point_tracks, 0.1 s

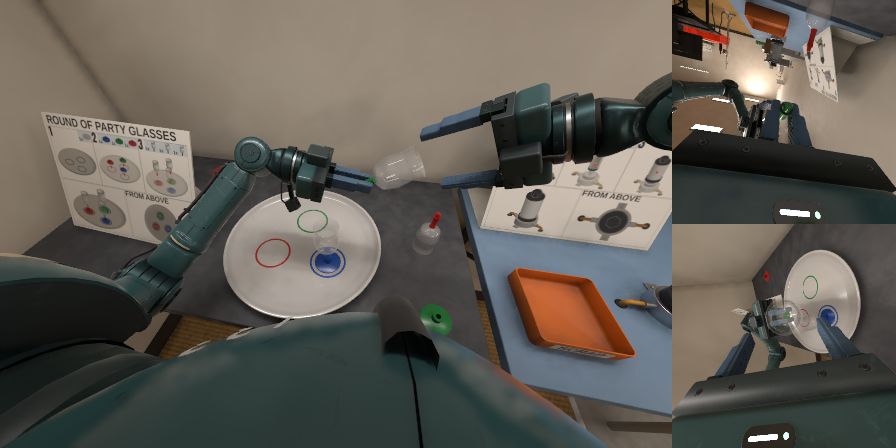R 159 -98 340, -72 2 70, 57 60 57, 88. L 56 -77 422, 97 22 4, 14 -75 65, 12. Base. Camera 501, 0 -65 -76
0: (549.4, 135.8, 0.256)
1: (428.1, 128.7, 0.309)
2: (449.7, 183.4, 0.370)
10: (302.2, 167.7, 0.418)
11: (365.1, 177.2, 0.433)
12: (364.1, 187.9, 0.412)
base: (0.000, 0.000, 0.000)

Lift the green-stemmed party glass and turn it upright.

0: (546.0, 135.7, 0.258)
1: (427.0, 131.1, 0.313)
2: (447.1, 181.4, 0.370)
10: (302.2, 167.7, 0.418)
11: (364.9, 179.1, 0.429)
12: (364.3, 185.8, 0.416)
